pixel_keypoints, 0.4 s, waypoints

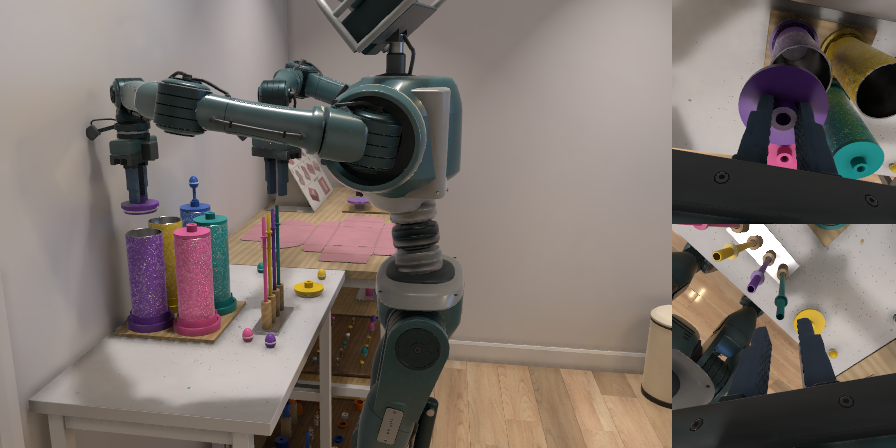R -132 -77 1455, 0 97 24, -76 -16 63, 24. L -408 -57 1342, 1 97 25, 23 -24 94, 20. Base. Camera 587, 0 -97 -25

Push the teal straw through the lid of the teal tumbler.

R439368499448450499434445499 L301391519310473515302477522 B500500500
